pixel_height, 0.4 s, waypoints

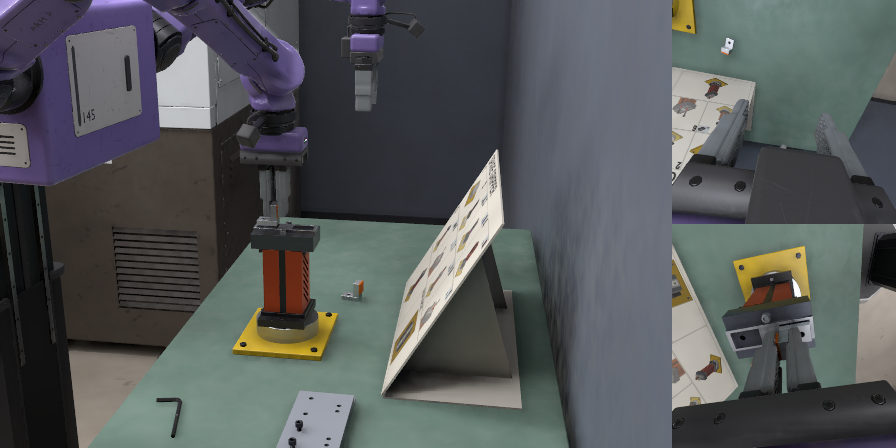R -93 376 1230, 0 100 1, -99 0 16, 12. L 57 262 1530, -1 100 0, 16 1 99, 72. Base. Camera 593, 0 31 95, 100 0 0

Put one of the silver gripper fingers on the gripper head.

R275211209500500500489 B500500500
